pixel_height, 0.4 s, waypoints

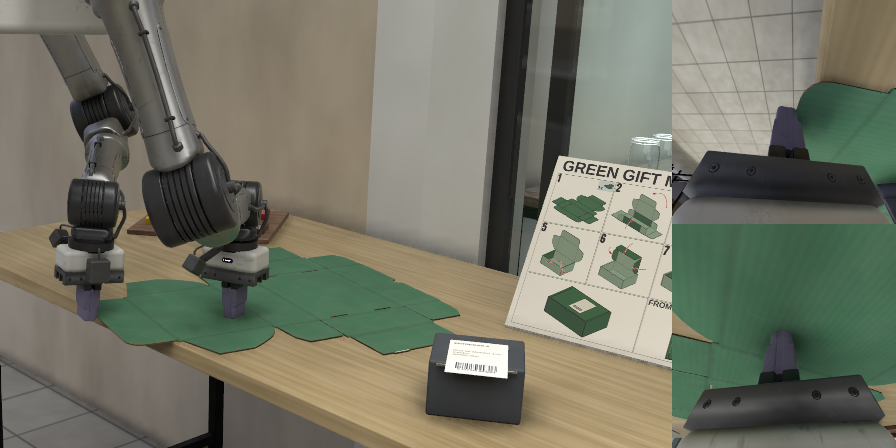R -140 518 1527, 0 100 0, -92 0 39, 0. L -370 523 1499, -7 100 -4, 84 8 53, 0. Base. Camera 532, 1 24 97, 100 -4 0

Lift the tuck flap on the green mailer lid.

R233311008500500500501 L092293036500500499501 B500500500
